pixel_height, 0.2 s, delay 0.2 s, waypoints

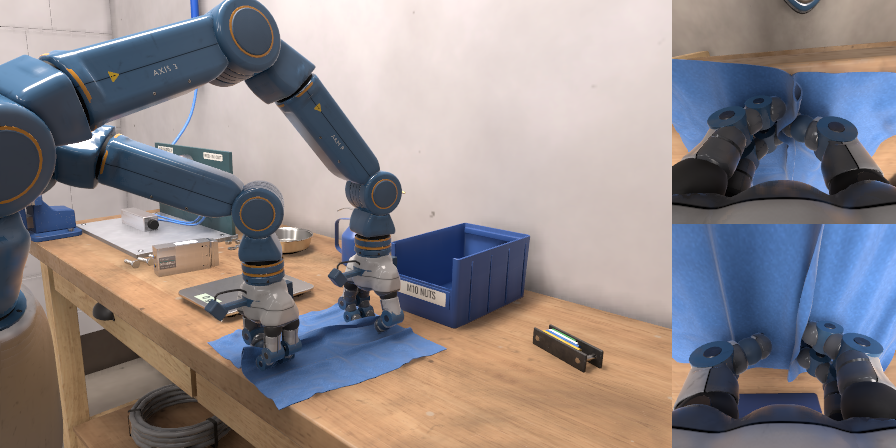R 60 365 868, 1 100 -1, -61 1 79, 25, tips 0 -23 111, 15 25 114, -15 24 114. L -100 368 749, 3 100 1, -66 1 75, 0, tips 0 8 110, 16 -8 112, -15 -8 113. Camera 385, 0 23 97, 100 0 0

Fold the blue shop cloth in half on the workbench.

R371319017500500500523t500487505i500510504m500511503 L268352016500500500500t500496497i499503498m500504498
